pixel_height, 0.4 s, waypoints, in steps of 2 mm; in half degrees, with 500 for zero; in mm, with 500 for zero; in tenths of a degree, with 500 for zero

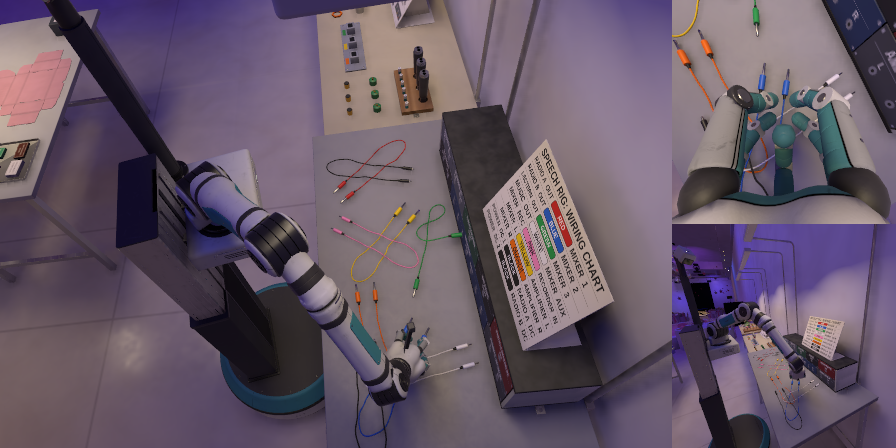R 47 1246 379, 27 78 56, 32 48 -82, 26, tips 0 -25 147, 24 -8 147, 11 15 147, 12 -17 93, -17 -5 147. Base. Camera 2225, -11 84 53, 99 13 0

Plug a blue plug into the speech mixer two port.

R412354467508510501499t500500500i500500500m501501499r500500500l500500499 B500500500
